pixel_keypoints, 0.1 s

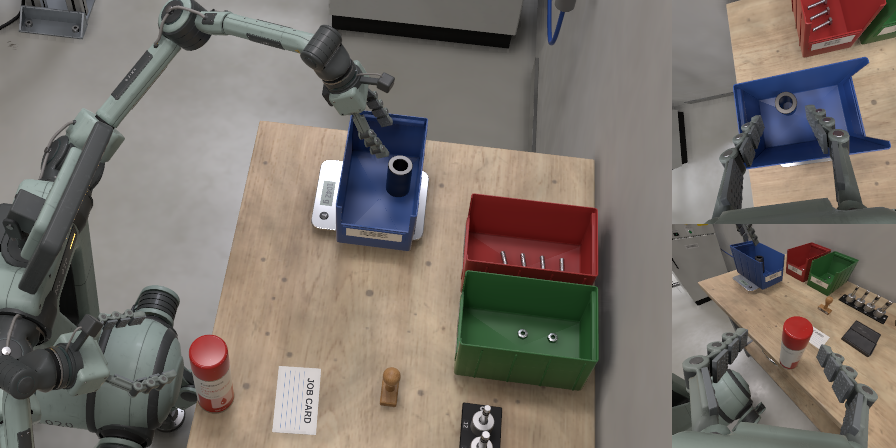R -289 195 1699, 69 -9 72, 50 78 -38, 100. L 85 -168 2002, 45 54 71, -12 82 -56, 64. Camera 1747, 2 -56 -83

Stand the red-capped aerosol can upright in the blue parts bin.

R258710512309663515332757509 L493283492522369492526316492
